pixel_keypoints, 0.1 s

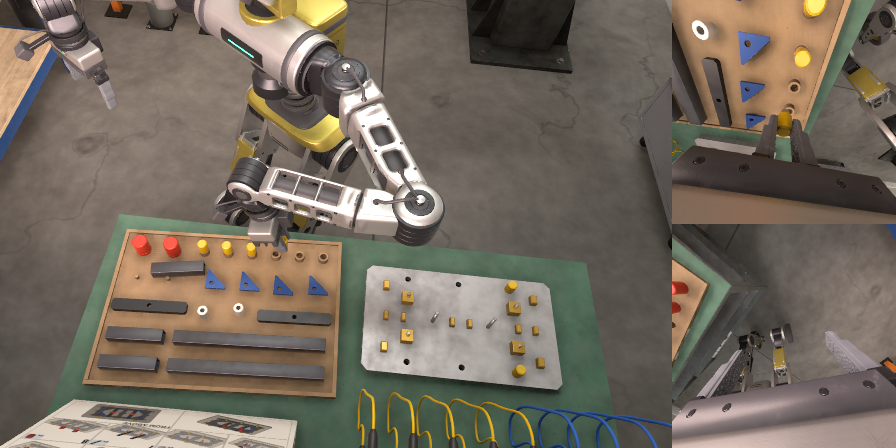R -506 -285 1082, -6 52 85, -75 -59 31, 110. L -109 35 1058, 19 53 82, 12 -85 52, 19. Base. Camera 1032, 6 -52 -85

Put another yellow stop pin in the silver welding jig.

R237225500 L450486477468531472465544481 B500500500
